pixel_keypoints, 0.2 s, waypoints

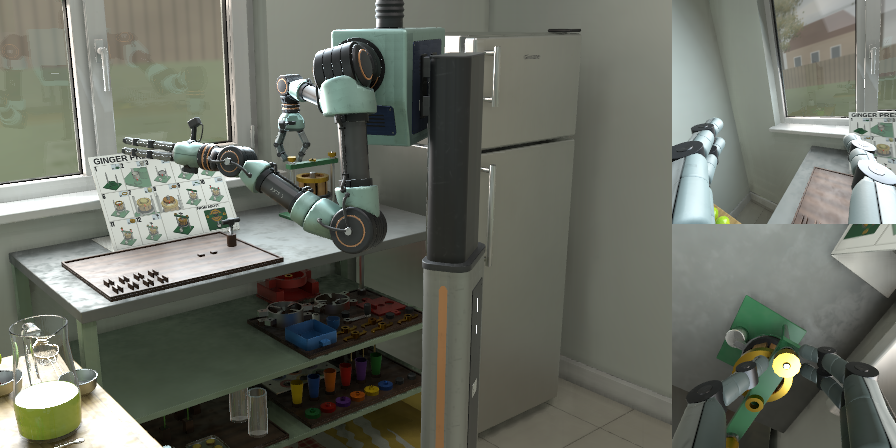R -144 -223 2526, 1 97 26, -95 -7 31, 33, tips 0 -26 146, 12 24 146, -12 25 147. L -429 -177 1754, -91 -18 37, 39 -7 92, 126, tips 0 75 145, 12 -74 147, -12 -74 147. Base. Camera 650, -1 -97 -26

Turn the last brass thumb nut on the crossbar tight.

R455345501465398506446399495t500500500i500500500m500500500 Li500500500m500500500 B500500500
